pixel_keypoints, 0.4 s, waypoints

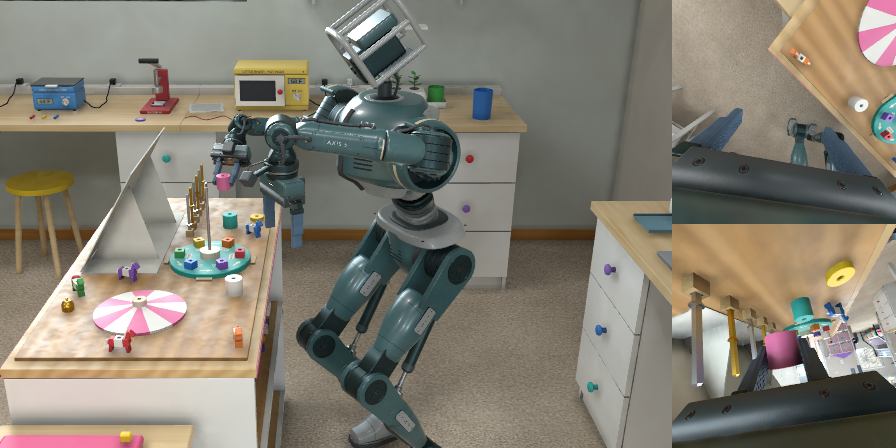R -330 -126 2350, -17 83 -53, 98 8 -18, 40. L -108 15 1636, 0 93 38, -51 -33 80, 110. Base. Camera 887, 0 -93 -38

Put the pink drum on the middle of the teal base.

R390374436371423434388425434 L445427500 B500500500
